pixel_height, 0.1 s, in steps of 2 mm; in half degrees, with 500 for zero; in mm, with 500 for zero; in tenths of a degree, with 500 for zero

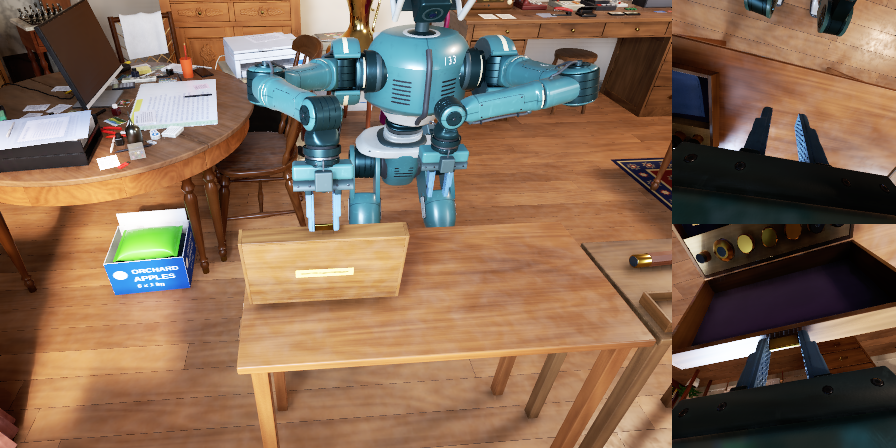R -21 523 720, 2 97 -25, 100 0 8, 36. L 260 619 994, 0 100 0, 100 0 8, 30. Base. Camera 1529, 0 59 81, 100 0 0

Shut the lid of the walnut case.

R322210505503499500495 L436190455 B500500500
